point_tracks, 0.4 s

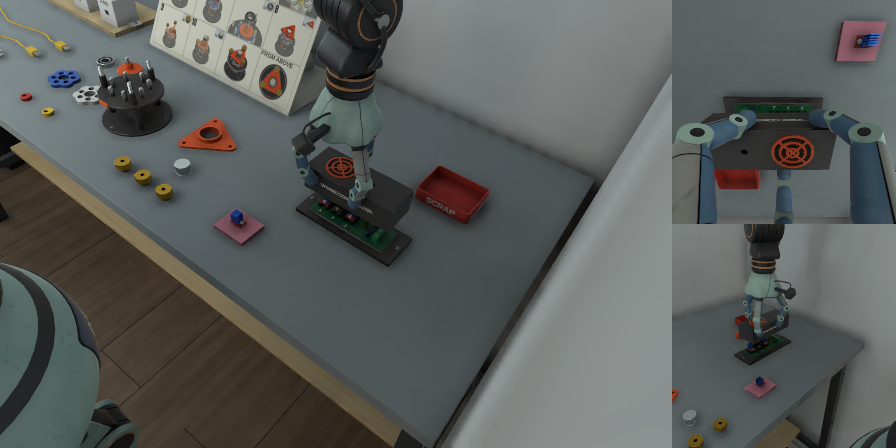R 8 -65 706, -6 68 73, -39 -69 61, 73, tips 0 -44 146, 37 19 146, -41 24 147. Base. Camera 565, 7 -68 -73
0: (347.0, 107.2, 0.618)
1: (353.9, 199.4, 0.678)
2: (328.2, 158.5, 0.734)
3: (0.000, -0.044, 0.146)
4: (0.037, 0.019, 0.146)
5: (-0.041, 0.024, 0.147)
base: (0.000, 0.000, 0.000)

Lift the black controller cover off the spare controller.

0: (327.9, 111.3, 0.564)
1: (334.9, 207.3, 0.628)
2: (312.7, 169.4, 0.676)
3: (0.000, -0.040, 0.146)
4: (0.031, 0.019, 0.146)
5: (-0.032, 0.018, 0.146)
